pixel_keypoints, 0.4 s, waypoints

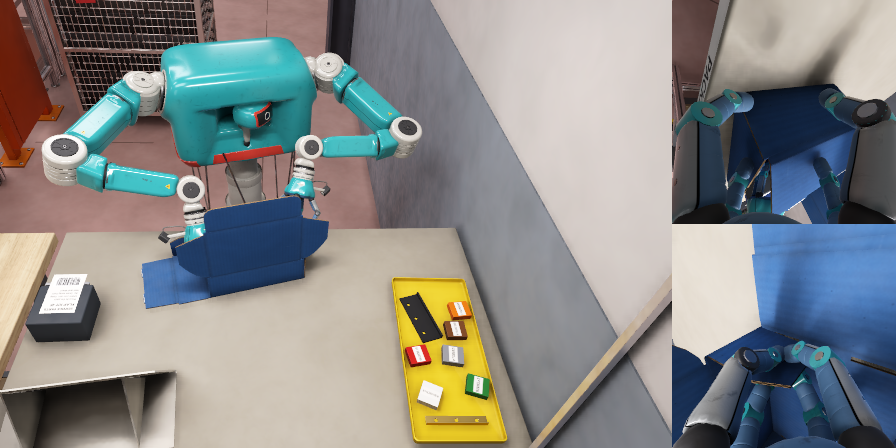R -332 119 1313, 15 97 19, 47 -24 85, 0, tips 0 -6 123, 7 0 122, 0 8 123, -7 0 122. L -117 -2 1415, -20 98 7, 97 20 -11, 89, tips 0 49 123, 44 0 123, 0 -54 123, -53 0 123. Base. Camera 1061, 7 -71 -70

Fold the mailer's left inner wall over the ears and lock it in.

R362507507370574512373571507t500526479i467500470m500465467r533500470 L461437494470506498436495499t500494500i498500500m500501500r508500501 B500500500
